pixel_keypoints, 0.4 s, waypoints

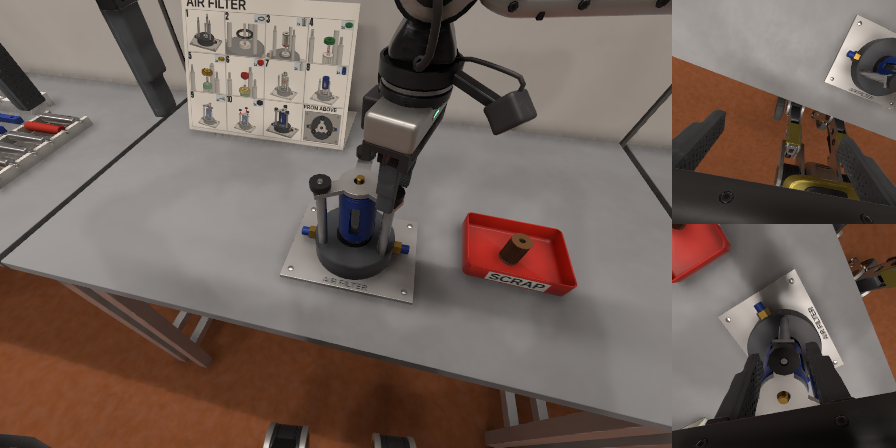R 72 -43 353, 1 64 77, -51 66 -55, 43. L -204 -107 235, 0 64 77, 100 7 -6, 110. Base. Head 5 50. Camera 425, 0 -64 -77

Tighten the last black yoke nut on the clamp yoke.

R576304501562423505551473496 L118073499 B500500500 E500499
